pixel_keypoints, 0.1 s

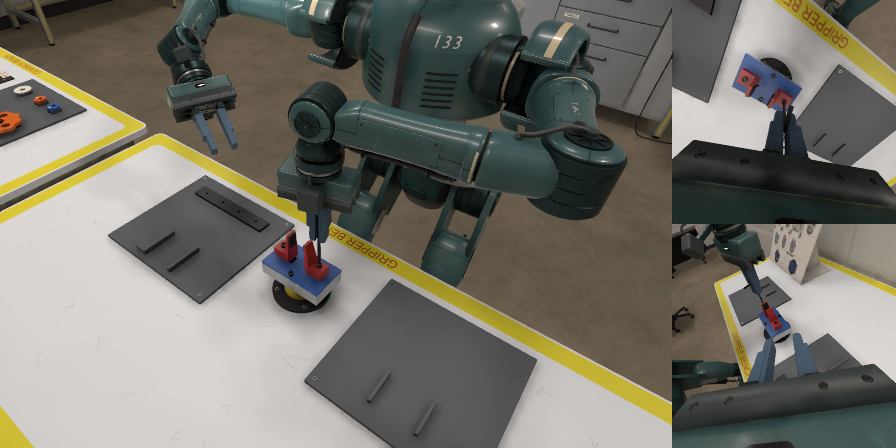R -199 -141 785, 43 88 -19, -86 33 -39, 25. L -26 13 701, -2 73 68, 95 24 -22, 4. Base. Camera 1459, 3 -73 -68

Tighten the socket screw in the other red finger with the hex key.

R361295500 L482419499488513502476511496 B500500500
